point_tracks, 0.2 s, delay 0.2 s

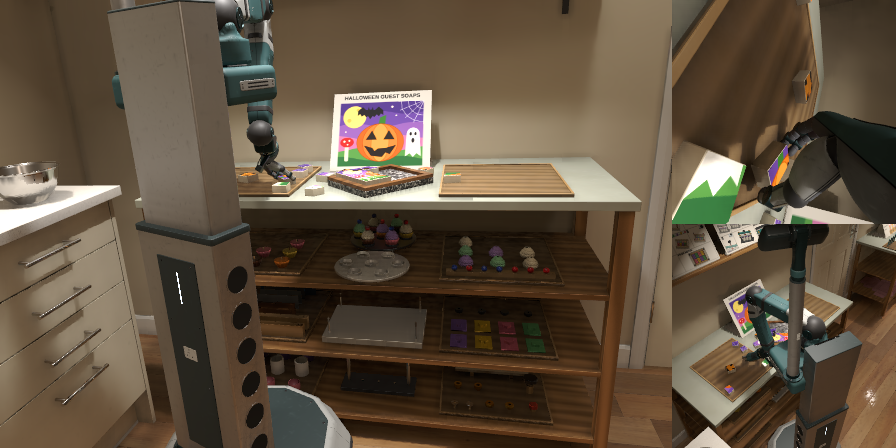R -167 -156 1723, 63 53 56, -61 -11 79, 59, tips 15 10 125, 21 84 126, 4 83 125. Base. Camera 402, -6 -95 -31
0: (258.8, 153.9, 1.656)
1: (291.1, 176.5, 1.692)
2: (278.5, 175.4, 1.754)
3: (0.015, 0.010, 0.125)
4: (0.021, 0.084, 0.126)
5: (0.004, 0.083, 0.125)
base: (0.000, 0.000, 0.000)

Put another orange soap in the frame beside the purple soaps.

0: (258.8, 154.8, 1.657)
1: (289.9, 177.2, 1.698)
2: (279.5, 176.4, 1.750)
3: (0.015, 0.016, 0.125)
4: (0.021, 0.077, 0.126)
5: (0.004, 0.075, 0.125)
